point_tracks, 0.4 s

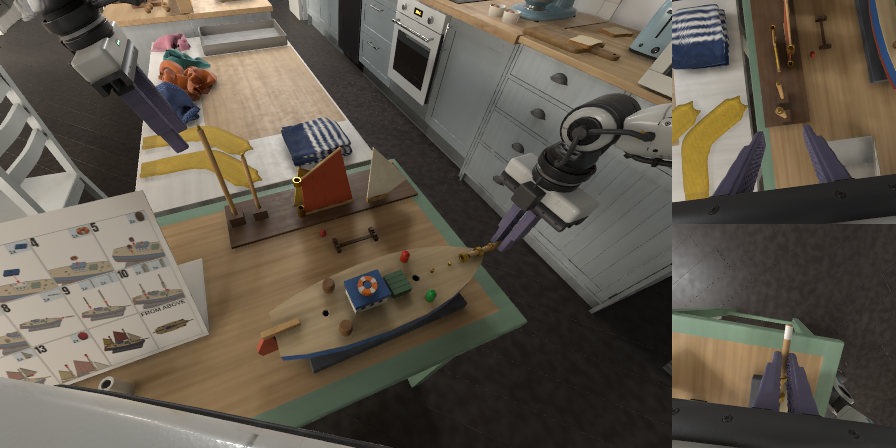R 332 35 554, -1 63 78, 37 72 -58, 9. L -294 -166 517, 25 54 81, 37 72 -59, 56. Base. Head 9 51. Camera 571, 0 -63 -77
0: (535.7, 198.5, 0.460)
1: (496.4, 234.9, 0.562)
2: (506.8, 245.8, 0.546)
10: (120.9, 70.5, 0.420)
11: (177.7, 144.9, 0.494)
12: (176.5, 123.4, 0.539)
base: (0.000, 0.000, 0.000)
head: (0.164, 0.885)

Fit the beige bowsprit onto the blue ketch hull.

0: (532.8, 199.5, 0.459)
1: (494.2, 236.4, 0.560)
2: (503.7, 246.5, 0.544)
10: (120.9, 70.2, 0.420)
11: (177.7, 144.7, 0.494)
12: (176.5, 123.2, 0.539)
